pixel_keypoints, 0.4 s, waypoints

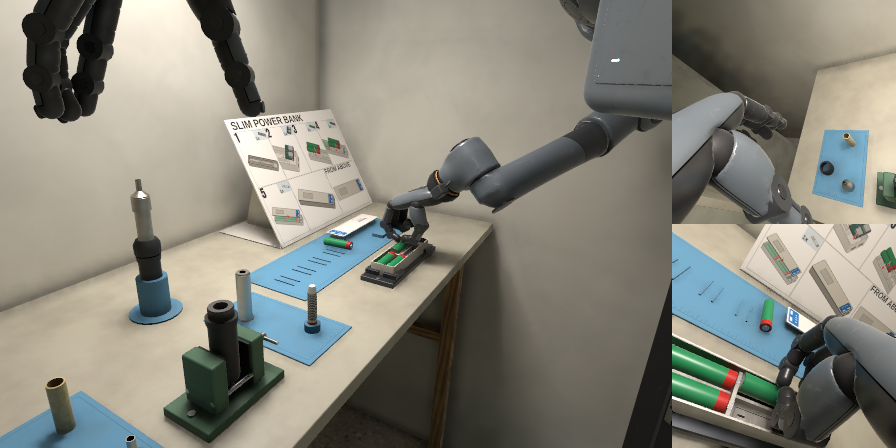R 134 37 889, -10 92 38, -73 -33 60, 0, tips 17 38 107, 24 52 109, 6 44 75, -13 40 67. L -121 -89 304, -1 95 33, 99 -4 14, 96, tips 17 13 122, 29 -106 123, 6 -107 125, -18 -107 121. Base. Camera 1159, 1 -95 -33

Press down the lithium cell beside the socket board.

R572452503566537503558532503t500503501i500498500m500500500r500500500 L306086501 B500500500
